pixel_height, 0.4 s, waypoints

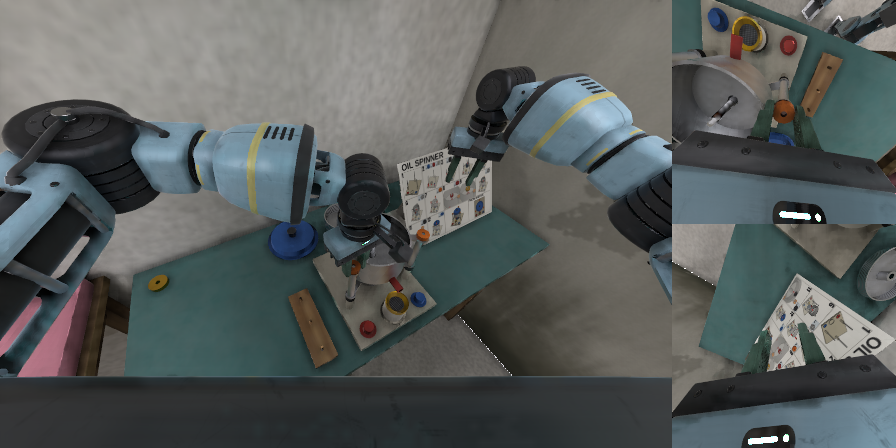R 320 350 480, 0 100 1, -96 -1 29, 38. L 38 405 251, 1 100 0, -85 0 -53, 28. Base. Camera 635, 0 74 68, 100 0 0

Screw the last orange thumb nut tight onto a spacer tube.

R458178285500500500500 L353265229502602500472 B500500500
